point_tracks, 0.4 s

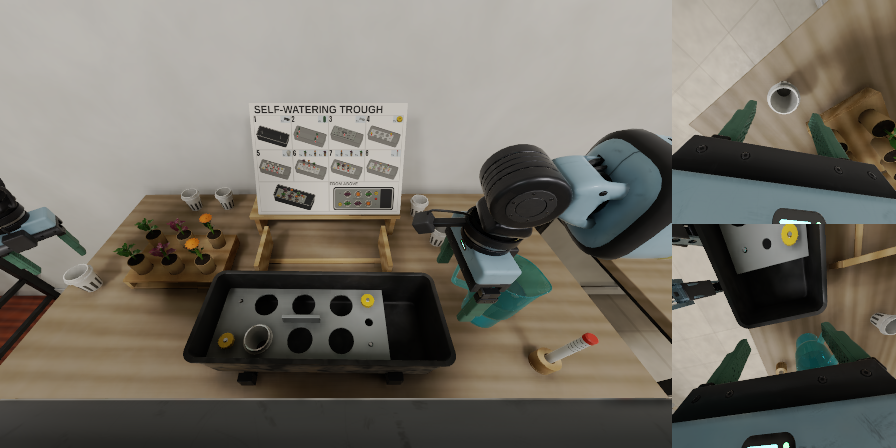R 203 103 418, 0 70 72, 0 -72 70, 99. L -656 83 575, -1 70 72, 76 -46 46, 74. Base. Head 0 46. Camera 1413, 0 -70 -72
0: (483.7, 237.3, 0.332)
1: (466.2, 317.3, 0.377)
2: (442.3, 254.8, 0.460)
10: (8.7, 222.4, 0.489)
11: (81.6, 248.0, 0.597)
12: (30.7, 268.8, 0.554)
base: (0.000, 0.000, 0.000)
head: (-0.001, 0.799)

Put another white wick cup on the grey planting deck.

0: (483.7, 237.4, 0.332)
1: (466.3, 317.4, 0.377)
2: (442.4, 254.8, 0.460)
10: (12.0, 224.8, 0.495)
11: (83.3, 249.9, 0.601)
12: (34.9, 270.2, 0.560)
